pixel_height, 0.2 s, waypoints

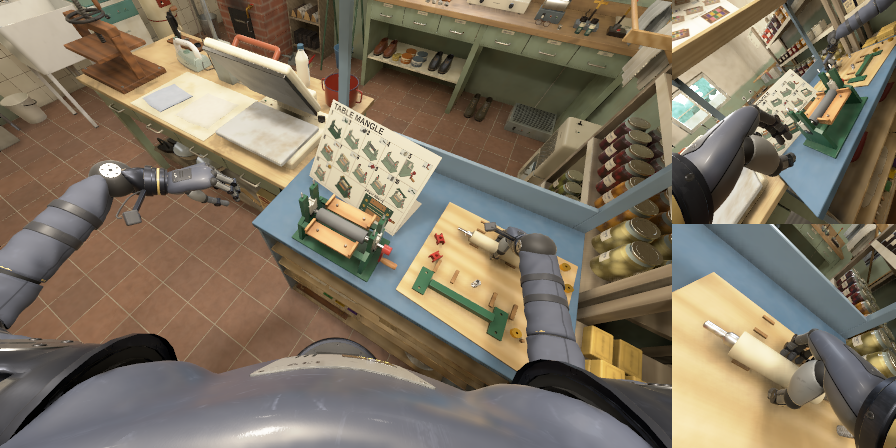R 528 715 342, 0 100 0, 60 0 80, 56, tips 15 11 124, 21 82 125, 4 82 125, -12 83 122, -28 85 109. L -275 497 379, 41 90 15, -84 43 -32, 20, tips 15 -30 125, 24 -64 126, 7 -64 126, -10 -40 66, -22 -39 59. Base. Camera 747, 0 85 52, 100 0 0

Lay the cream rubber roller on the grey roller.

R496248032500500500499t500502500i500498500m500498500r500498500l500498500 L229198251500500500501t500501500i500500500m500500500r500500499l500500500 B500500500
